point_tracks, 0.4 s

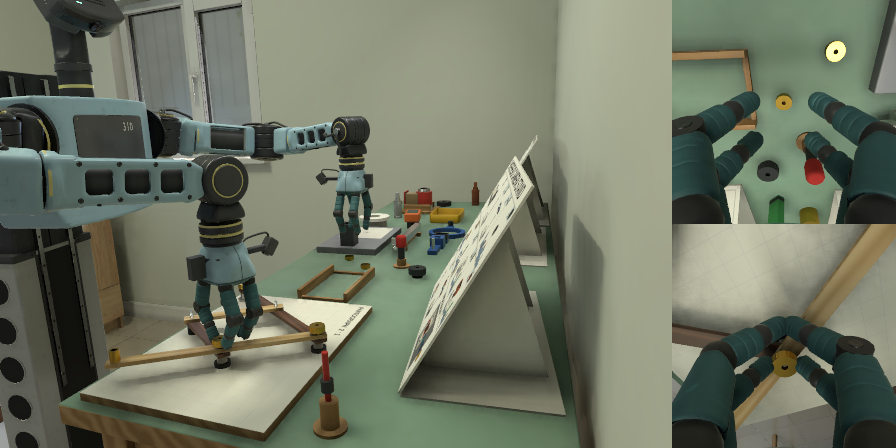R -151 156 695, 5 98 20, 71 10 -70, 0, tips 19 -4 130, 19 6 131, -19 17 130, -19 -16 130. L 43 5 1141, 5 98 20, 41 -20 89, 36, tips 19 26 131, 19 -26 131, -19 -26 131, -19 26 131. Base. Camera 326, -5 -98 -20
0: (222.3, 250.6, 0.671)
1: (226.3, 329.6, 0.702)
2: (234.0, 333.3, 0.688)
3: (0.019, -0.004, 0.130)
4: (0.019, 0.006, 0.131)
5: (-0.019, 0.017, 0.130)
6: (-0.019, -0.016, 0.130)
10: (351.3, 174.2, 1.117)
11: (357.8, 222.6, 1.166)
12: (348.8, 227.5, 1.116)
13: (0.019, 0.026, 0.131)
14: (0.019, -0.026, 0.131)
15: (-0.019, -0.026, 0.131)
16: (-0.019, 0.026, 0.131)
base: (0.000, 0.000, 0.000)

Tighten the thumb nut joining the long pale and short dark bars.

0: (224.1, 251.6, 0.666)
1: (230.6, 330.5, 0.698)
2: (233.6, 335.5, 0.680)
3: (0.019, 0.011, 0.123)
4: (0.019, -0.015, 0.119)
5: (-0.019, -0.004, 0.122)
6: (-0.019, 0.006, 0.121)
10: (351.2, 174.4, 1.117)
11: (357.7, 222.8, 1.166)
12: (348.7, 227.6, 1.116)
14: (0.019, -0.025, 0.131)
15: (-0.019, -0.025, 0.131)
16: (-0.019, 0.026, 0.132)
